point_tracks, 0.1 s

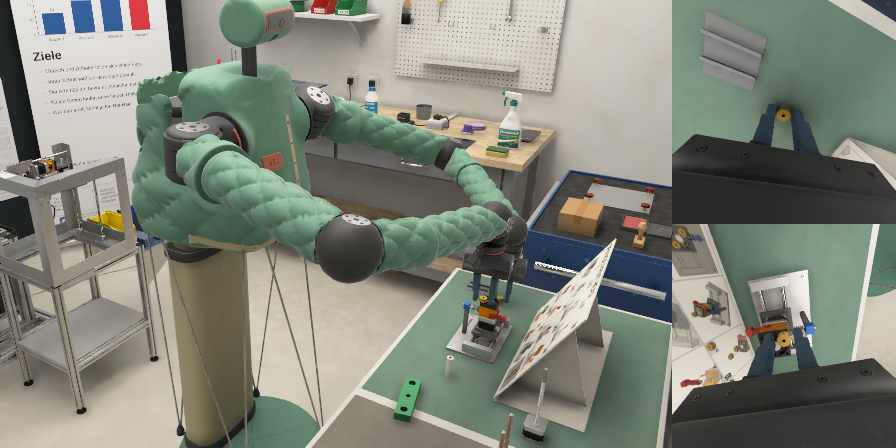R 363 180 1479, -1 91 41, -89 -20 40, 27. L 468 206 1707, -2 91 41, 93 16 -33, 23. Base. Camera 900, 1 -91 -41
0: (488.3, 252.6, 1.430)
1: (492.0, 298.3, 1.470)
2: (473.2, 293.7, 1.489)
10: (505.4, 258.1, 1.658)
11: (507.6, 297.2, 1.700)
12: (492.0, 294.1, 1.714)
base: (0.000, 0.000, 0.000)

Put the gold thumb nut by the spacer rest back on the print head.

0: (488.3, 252.8, 1.430)
1: (493.0, 298.7, 1.469)
2: (472.2, 293.6, 1.490)
10: (505.0, 258.2, 1.658)
11: (507.0, 297.1, 1.701)
12: (492.3, 294.3, 1.714)
